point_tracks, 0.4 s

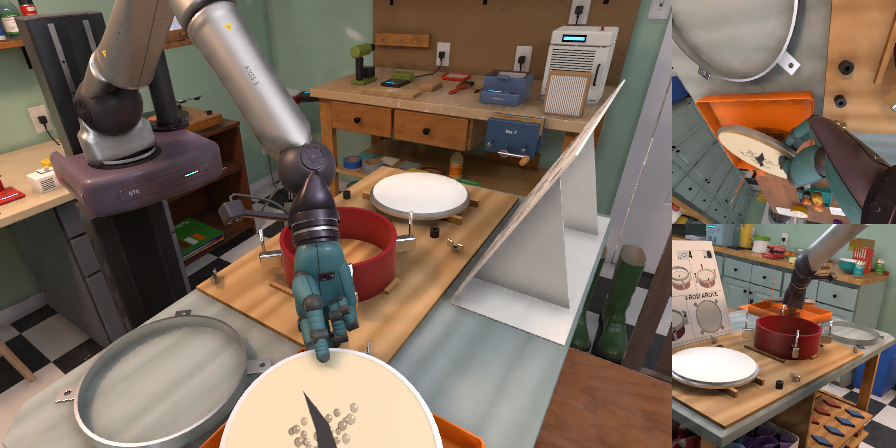R -17 147 485, 16 63 -76, 2 76 65, 0, tips 12 45 120, 19 57 124, 5 57 123, -10 43 56, -22 42 51. Base. Camera 469, -5 -86 -50
0: (307.2, 276.7, 0.576)
1: (319.1, 350.2, 0.479)
2: (319.9, 360.4, 0.492)
3: (0.012, 0.045, 0.120)
4: (0.019, 0.057, 0.124)
5: (0.005, 0.057, 0.123)
6: (-0.010, 0.043, 0.056)
7: (-0.022, 0.042, 0.051)
base: (0.000, 0.000, 0.000)

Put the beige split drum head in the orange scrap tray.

0: (307.4, 284.9, 0.579)
1: (319.5, 365.5, 0.489)
2: (320.0, 373.7, 0.503)
3: (0.014, 0.055, 0.115)
4: (0.019, 0.051, 0.122)
5: (0.004, 0.052, 0.121)
6: (-0.010, 0.044, 0.055)
7: (-0.021, 0.041, 0.051)
